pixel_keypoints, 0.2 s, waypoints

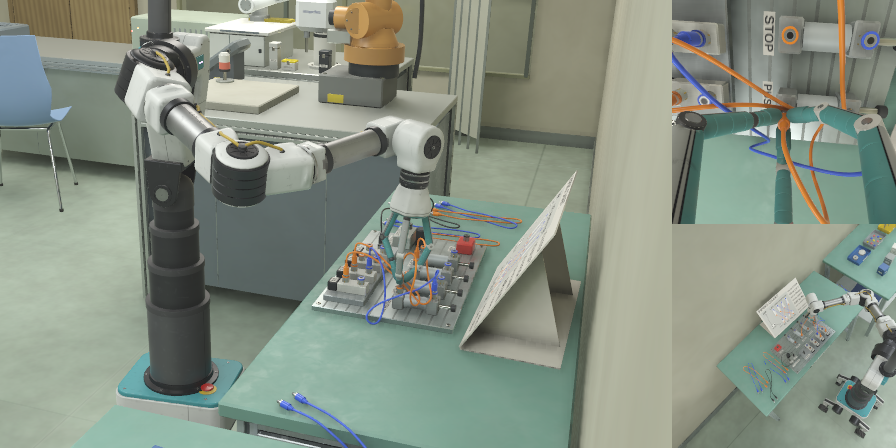R 135 111 1709, -10 93 35, 71 31 -63, 6, tips 0 -9 197, 8 5 198, -9 4 198. Base. Camera 787, 3 -93 -36

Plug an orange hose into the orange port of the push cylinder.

R570501503556578504569586500t500515494i477487489m525487488 B500500500
